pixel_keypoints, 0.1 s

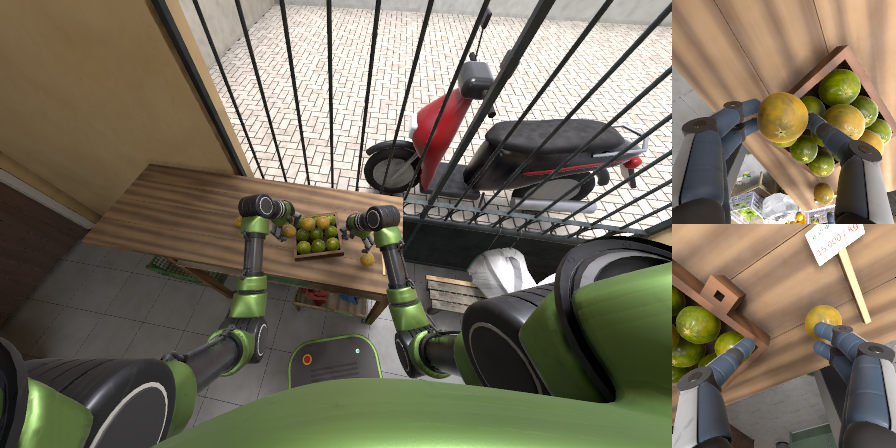R 75 70 847, 0 54 84, 83 46 -30, 65, tips 0 -42 145, 12 41 147, -12 41 146. L -181 27 862, 0 53 85, 67 -63 39, 47, tips 0 31 145, 12 -32 146, -12 -32 146. Base. Camera 845, 0 -54 -84

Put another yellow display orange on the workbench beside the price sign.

R507483506496501507516519503t500500500i500500500m500501500 L427484517441505512430517519t500493498i500507499m500505499 B500500500
